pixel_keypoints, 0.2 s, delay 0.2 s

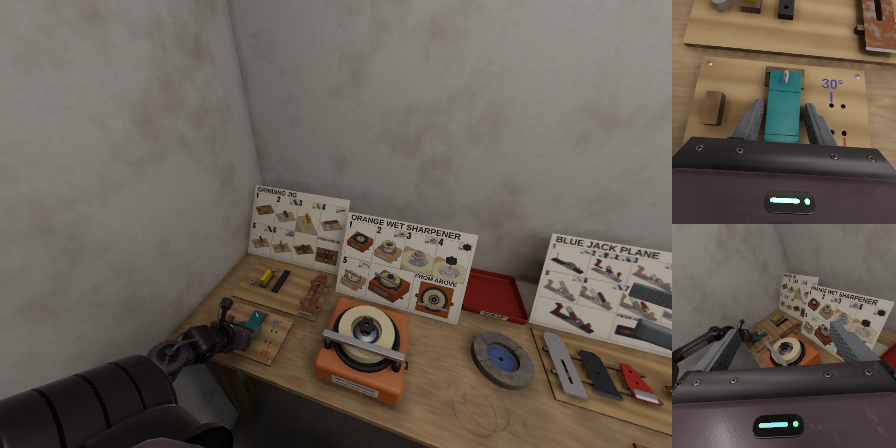R 379 105 292, -67 -27 70, 74 -17 65, 110. L -270 323 755, 21 22 95, 95 18 -26, 49. Base. Camera 723, 0 -81 -58

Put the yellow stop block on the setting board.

R922735499 L387644484 B500500500
